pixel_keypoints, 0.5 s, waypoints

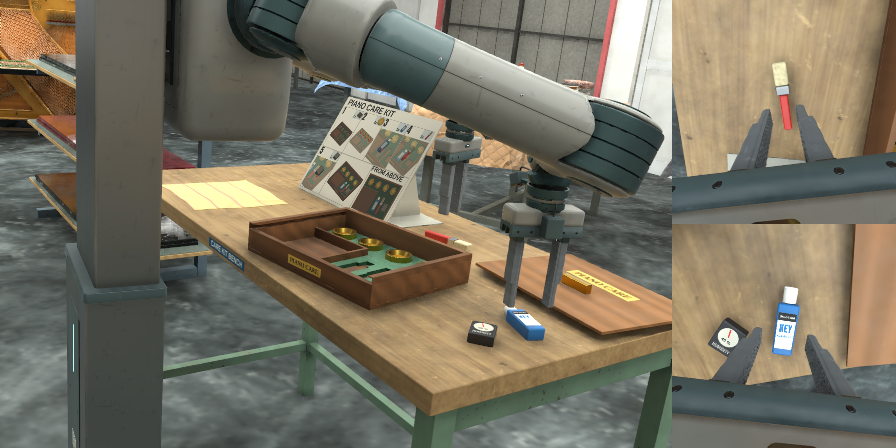R 334 130 1310, -9 96 28, 97 2 23, 62. L 264 -37 1759, -9 95 29, -67 16 -72, 35. Base. Camera 526, 9 -96 -28

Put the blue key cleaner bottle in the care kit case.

R700536507668633508708632507 L619399500 B500500500
